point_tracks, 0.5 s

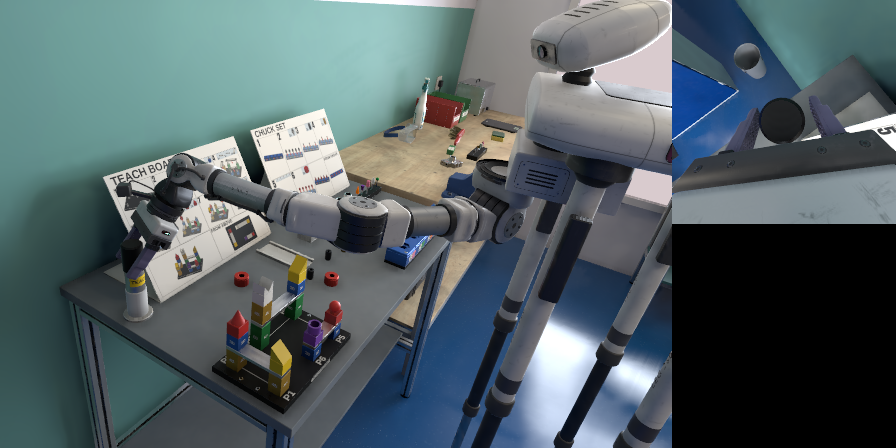R -422 80 950, -57 82 7, -58 -45 68, 68. Base. Camera 1579, 12 -88 -47
0: (159.5, 213.6, 0.942)
1: (133.7, 273.4, 0.920)
2: (121.7, 251.5, 0.980)
base: (0.000, 0.000, 0.000)

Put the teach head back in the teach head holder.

0: (172.2, 186.3, 0.931)
1: (146.4, 246.2, 0.909)
2: (133.5, 225.6, 0.969)
